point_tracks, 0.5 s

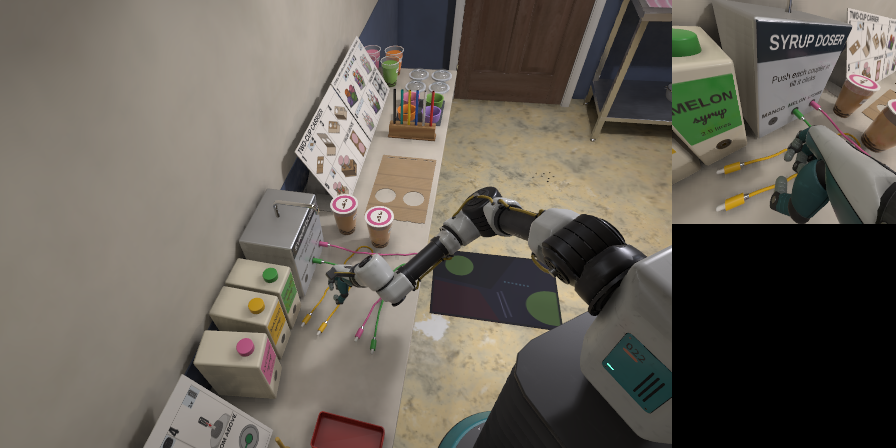R -8 205 1208, -29 79 55, -31 -62 73, 12, tips 17 28 107, 17 66 108, 6 43 74, -10 40 67, -22 39 60. Base. Camera 1099, -10 -67 -74
0: (344.9, 263.6, 1.142)
1: (334.0, 298.2, 1.196)
2: (330.6, 290.0, 1.219)
3: (0.017, 0.028, 0.107)
4: (0.017, 0.066, 0.108)
5: (0.006, 0.043, 0.074)
6: (-0.010, 0.040, 0.067)
7: (-0.022, 0.039, 0.060)
base: (0.000, 0.000, 0.000)

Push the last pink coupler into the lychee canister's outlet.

0: (351.8, 279.3, 1.123)
1: (347.6, 316.7, 1.170)
2: (340.4, 309.7, 1.191)
5: (0.006, 0.043, 0.075)
7: (-0.021, 0.039, 0.059)
